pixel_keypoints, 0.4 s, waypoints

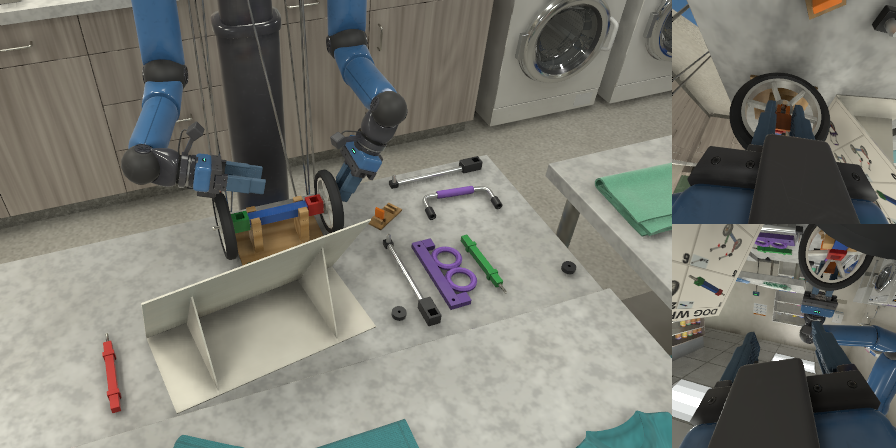R -158 -89 1310, 97 11 24, -18 -39 90, 72. L 12 -73 1481, -45 75 49, 33 64 -69, 23. Base. Camera 1062, 0 -73 -68

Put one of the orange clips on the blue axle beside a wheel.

R360420500422444500419421500 L529390502506459505502447499 B500500500
